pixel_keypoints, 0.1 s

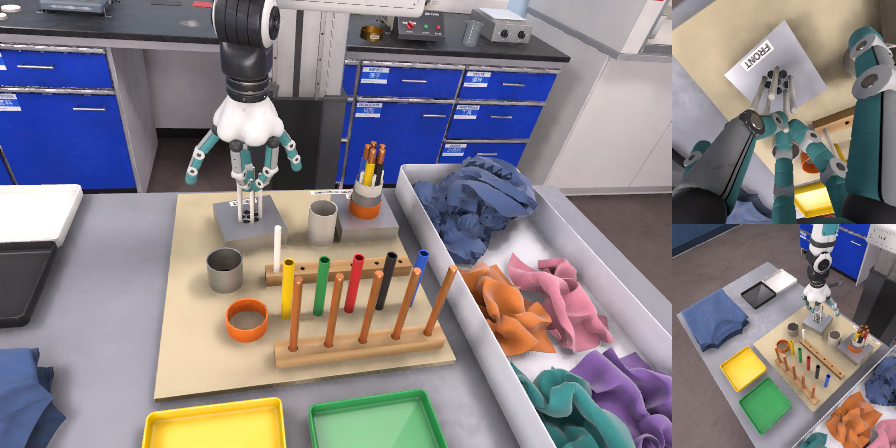R -142 -72 712, -11 76 64, 37 62 -69, 2, tips 0 -8 147, 89 -29 145, 7 8 147, -5 7 147, -89 -29 145. Camera 548, 11 -77 -63

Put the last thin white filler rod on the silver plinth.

R412333499412430497414437502t501504498i500500500m497496498r502498499l500500500
